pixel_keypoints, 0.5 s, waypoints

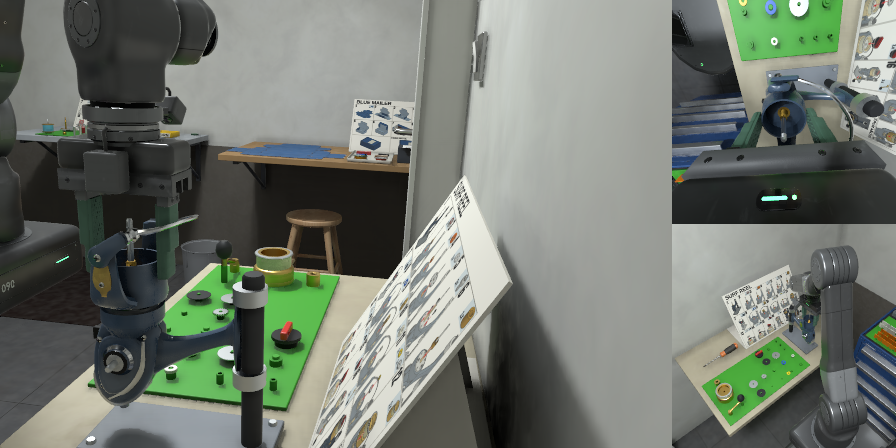R -202 38 555, -4 97 25, 99 8 -13, 63. Base. Camera 373, 5 -97 -25

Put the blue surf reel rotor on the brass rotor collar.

R290384503260560502332571504 B500500500
